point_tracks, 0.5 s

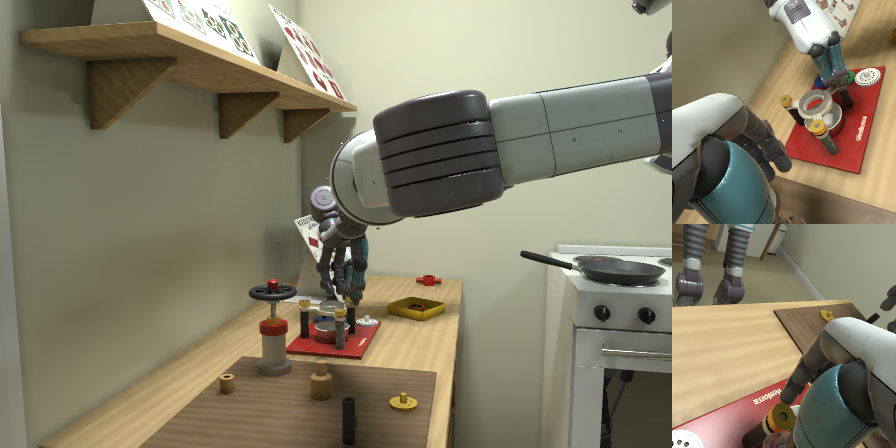R 37 181 1400, 1 99 12, 38 11 -92, 19, tips 21 31 153, 23 85 154, 9 55 91. L 19 134 1137, 1 99 12, 52 10 -85, 49, tips 21 -23 153, 30 -93 155, 6 -93 154. Base. Camera 457, -1 -99 -12
0: (349.4, 247.9, 1.385)
1: (346.7, 292.9, 1.418)
2: (353.1, 296.5, 1.382)
3: (0.021, 0.031, 0.153)
4: (0.023, 0.085, 0.154)
5: (0.009, 0.055, 0.091)
10: (343.8, 230.5, 1.122)
11: (353.6, 291.9, 1.107)
12: (335.6, 285.2, 1.166)
13: (0.021, -0.023, 0.153)
14: (0.030, -0.093, 0.155)
15: (0.006, -0.093, 0.154)
base: (0.000, 0.000, 0.000)

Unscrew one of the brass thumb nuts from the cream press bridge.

0: (349.9, 247.4, 1.387)
1: (353.6, 292.7, 1.418)
2: (346.5, 296.0, 1.384)
3: (0.021, 0.030, 0.153)
4: (0.023, 0.086, 0.154)
5: (0.009, 0.054, 0.092)
10: (344.1, 230.2, 1.123)
11: (353.8, 291.6, 1.108)
12: (335.8, 284.9, 1.167)
13: (0.022, -0.023, 0.153)
14: (0.030, -0.092, 0.154)
15: (0.006, -0.092, 0.154)
